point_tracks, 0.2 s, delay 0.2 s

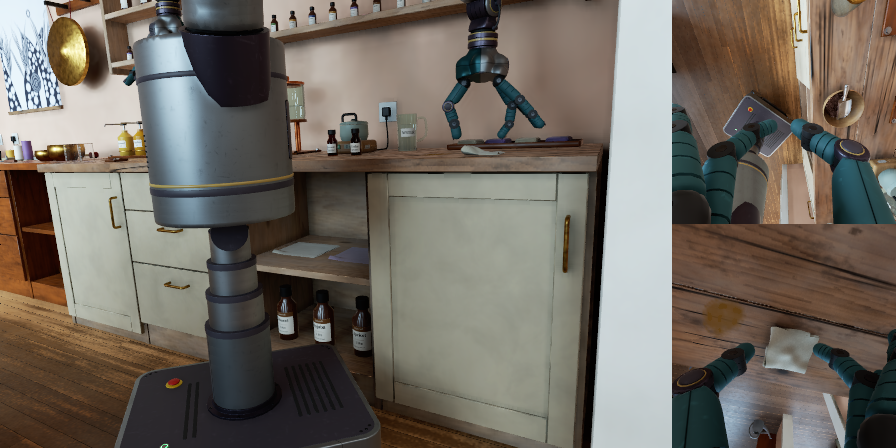R 432 -283 1402, 3 98 21, 96 4 -29, 102, tips 0 -66 232, 37 164 206, 0 64 235, -37 164 207. L -566 -490 1655, 5 98 20, 61 -19 77, 22, tips 0 27 232, 37 -160 210, 0 -24 234, -37 -164 207. Camera 992, -5 -98 -20
0: (479.9, 88.0, 1.377)
1: (457.4, 129.7, 1.419)
2: (499.8, 128.8, 1.384)
3: (0.000, -0.066, 0.232)
4: (0.037, 0.164, 0.206)
5: (0.000, 0.064, 0.235)
6: (-0.037, 0.164, 0.207)
10: (172.1, 49.9, 1.631)
11: (181.2, 85.6, 1.671)
12: (170.8, 85.2, 1.639)
13: (0.000, 0.027, 0.232)
14: (0.037, -0.160, 0.210)
15: (0.000, -0.024, 0.234)
16: (-0.037, -0.164, 0.207)

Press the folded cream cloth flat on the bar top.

0: (484.5, 87.4, 1.363)
1: (462.3, 129.8, 1.413)
2: (505.5, 128.3, 1.361)
3: (0.000, -0.067, 0.232)
5: (0.000, 0.065, 0.235)
10: (172.1, 49.9, 1.631)
11: (181.2, 85.7, 1.672)
12: (170.8, 85.2, 1.639)
13: (0.000, 0.026, 0.232)
14: (0.037, -0.165, 0.205)
15: (0.000, -0.023, 0.234)
16: (-0.037, -0.163, 0.207)
